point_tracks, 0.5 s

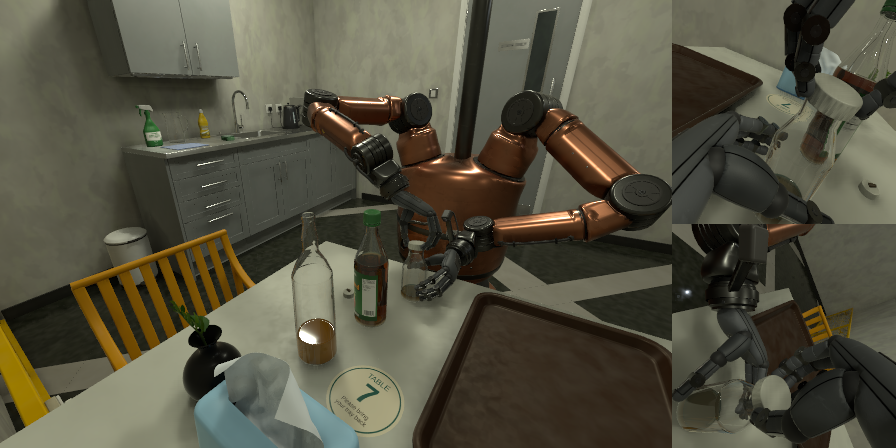R 178 41 650, 0 98 18, 90 8 -42, 31, tips 14 16 104, 18 59 105, 4 59 105, -11 53 102. L 176 118 675, -93 34 15, 1 -39 92, 81, tips 13 9 104, 18 -87 104, 4 -88 105, -11 -88 102. Camera 426, -3 -92 -39
0: (420.5, 185.9, 0.629)
1: (405.7, 240.7, 0.660)
2: (429.6, 243.2, 0.639)
3: (0.014, 0.016, 0.104)
4: (0.018, 0.059, 0.105)
5: (0.004, 0.059, 0.105)
6: (-0.011, 0.053, 0.102)
10: (467.0, 258.6, 0.657)
11: (408.8, 264.3, 0.722)
12: (419.2, 289.1, 0.629)
13: (0.013, 0.009, 0.104)
14: (0.018, -0.087, 0.104)
15: (0.004, -0.088, 0.105)
16: (-0.011, -0.088, 0.102)

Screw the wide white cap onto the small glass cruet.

0: (420.3, 188.7, 0.624)
1: (408.9, 244.0, 0.654)
2: (425.7, 245.9, 0.639)
3: (0.015, 0.025, 0.103)
4: (0.017, 0.052, 0.104)
5: (0.004, 0.057, 0.104)
10: (467.0, 258.7, 0.657)
11: (408.8, 264.4, 0.722)
12: (419.2, 289.3, 0.629)
16: (-0.011, -0.087, 0.102)
